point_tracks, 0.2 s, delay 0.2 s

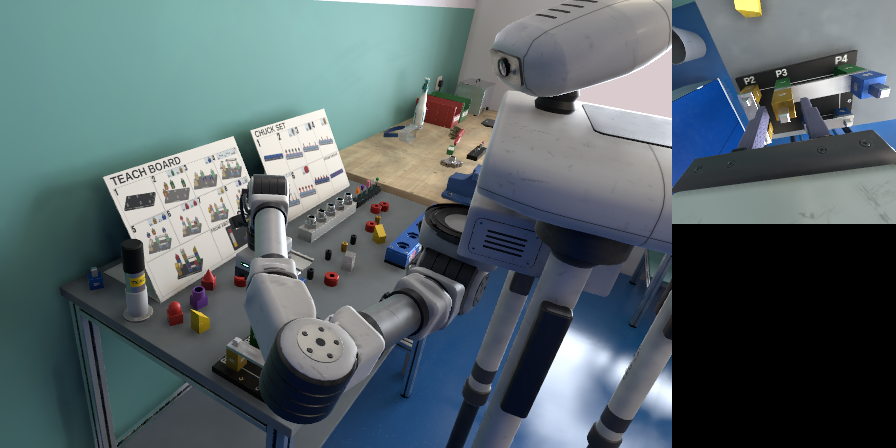R -143 144 904, -13 87 47, 49 -36 80, 46. Base. Camera 1579, 12 -88 -47
0: (264.3, 244.5, 0.848)
1: (250.2, 305.8, 0.878)
2: (271.0, 289.4, 0.930)
base: (0.000, 0.000, 0.000)

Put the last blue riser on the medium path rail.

0: (229.4, 216.0, 0.833)
1: (228.6, 279.2, 0.873)
2: (241.5, 258.1, 0.926)
